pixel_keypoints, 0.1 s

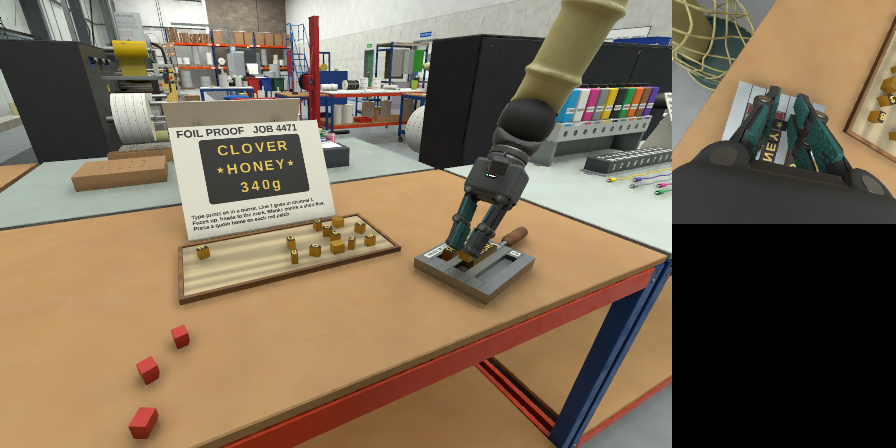R 229 32 564, -43 90 5, -64 -34 69, 20. Base. Camera 1210, 0 -90 -43

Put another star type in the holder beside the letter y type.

R657437503636533506618522499 B500500500
